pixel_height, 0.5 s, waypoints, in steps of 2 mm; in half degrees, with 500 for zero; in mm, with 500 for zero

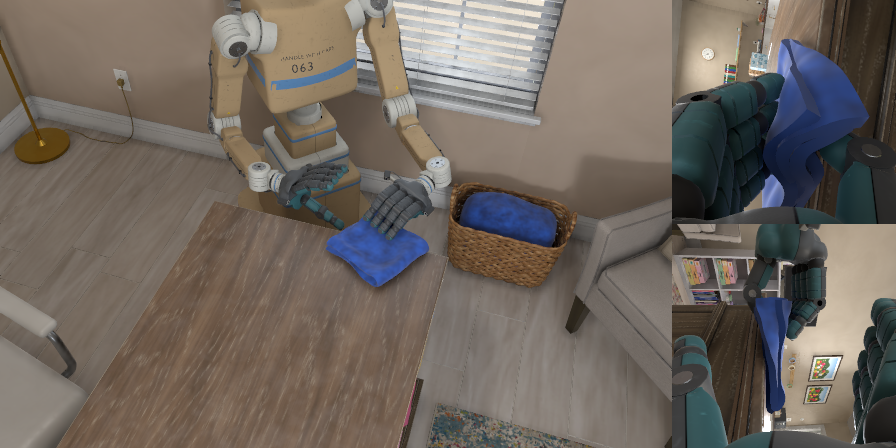R -1 1342 1339, 88 -8 -47, -6 -100 5, 156, tips 0 -96 181, 43 93 184, 14 93 184, -14 93 184, -43 93 184. L 130 1335 1231, -68 11 -72, -7 97 21, 9, tips 0 26 181, 43 -9 184, 14 -9 184, -14 -9 184, -43 -9 184. Camera 2145, 0 73 68, 100 0 0

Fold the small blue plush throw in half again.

R334199401t500500500i500499500m500499500r500499500l500499500 L381221406501502501491t500478492i500510496m500510496r500510496l500510496
